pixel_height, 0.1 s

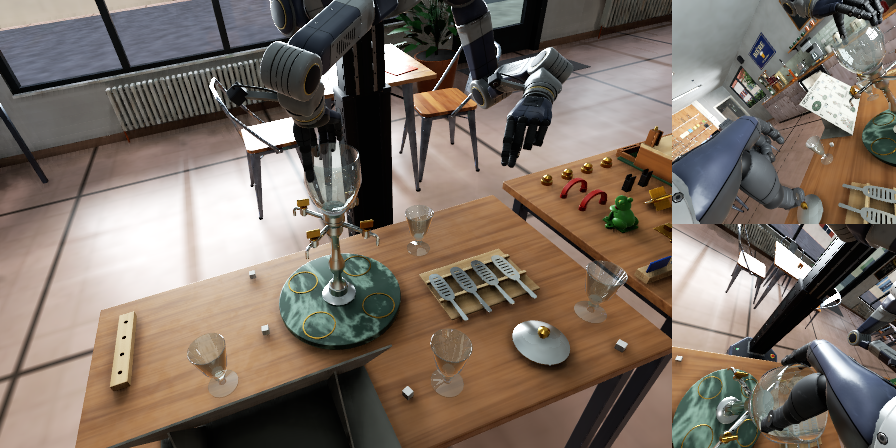R -80 374 696, -1 100 1, 14 -1 99, 83, tips 15 -2 126, 20 92 128, 6 100 126, -12 102 122, -28 107 101. L 311 433 735, -27 87 -42, 47 50 73, 48, tips 15 -4 124, 15 -89 125, 6 -43 74, -10 -40 66, -21 -39 59. Base. Camera 765, -6 61 79, 99 10 0

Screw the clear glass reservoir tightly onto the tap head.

R315161390499501499495t501503500i500503499m498498500r500497501l500499501 L508159331500500500499t500500500m500500500r500500500l500500500
